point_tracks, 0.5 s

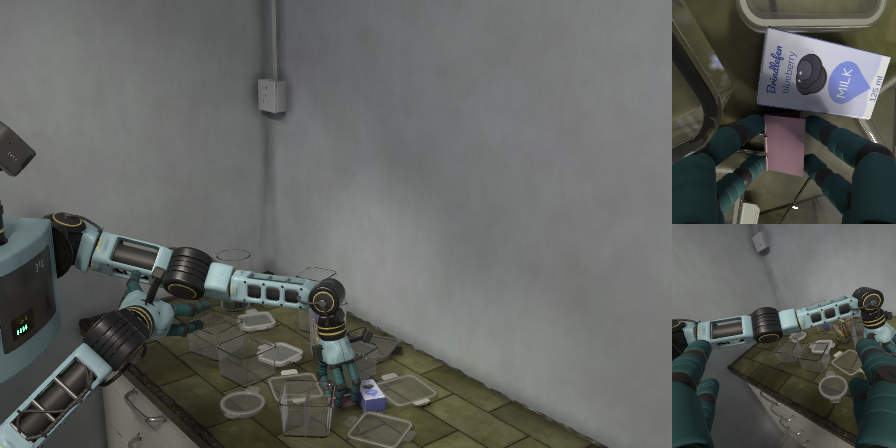R -290 130 1384, 13 -17 98, 92 40 -6, 112, tips 19 -66 131, 19 66 131, -19 66 131, -19 -66 131. L 12 367 1740, 14 97 20, 43 12 -90, 29, tips 19 23 131, 19 -23 131, -19 -23 131, -19 23 131. Camera 896, 0 -95 -30
0: (139.4, 319.5, 1.267)
1: (130.6, 283.9, 1.387)
2: (200.3, 314.9, 1.380)
3: (0.019, -0.066, 0.131)
4: (0.019, 0.066, 0.131)
5: (-0.019, 0.066, 0.131)
6: (-0.019, -0.066, 0.131)
10: (332.9, 341.2, 1.717)
11: (345.6, 397.4, 1.718)
12: (335.6, 390.3, 1.762)
13: (0.019, 0.023, 0.131)
14: (0.019, -0.023, 0.131)
15: (-0.019, -0.023, 0.131)
16: (-0.019, 0.023, 0.131)

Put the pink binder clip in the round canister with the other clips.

0: (139.6, 319.5, 1.267)
1: (130.7, 284.0, 1.388)
2: (200.5, 314.9, 1.380)
10: (332.6, 341.3, 1.717)
11: (342.7, 395.7, 1.729)
12: (337.9, 392.3, 1.750)
13: (0.019, -0.007, 0.117)
14: (0.019, 0.016, 0.111)
15: (-0.019, 0.017, 0.108)
16: (-0.019, -0.018, 0.108)
